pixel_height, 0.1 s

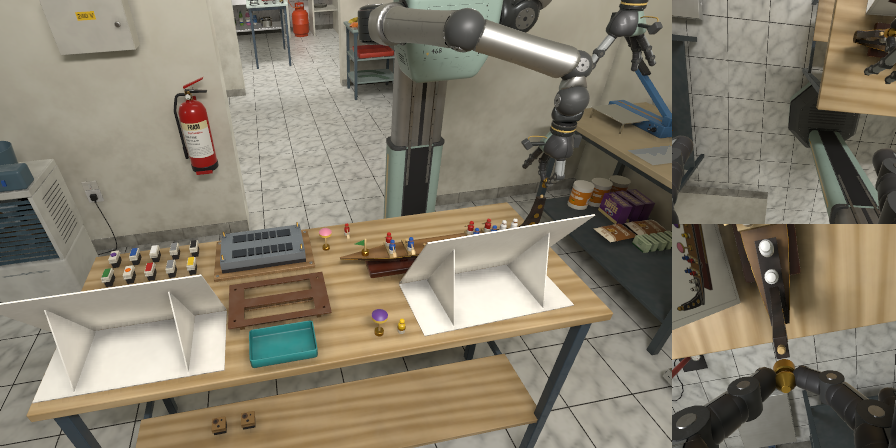R 576 614 1047, 1 100 4, -9 -4 100, 10, tips 0 -14 144, 23 86 142, 0 14 146, -23 78 145. L 749 353 1200, 0 100 0, -98 0 -20, 126, tips 0 76 145, 23 -102 129, 0 -74 147, -23 -102 129. Base. Camera 850, -2 58 81, 100 3 0

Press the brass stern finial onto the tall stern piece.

R546179234500500500490t500518492i500500500m500474486r500500500 L611067496t500500500i500499499r500499499 B500500500
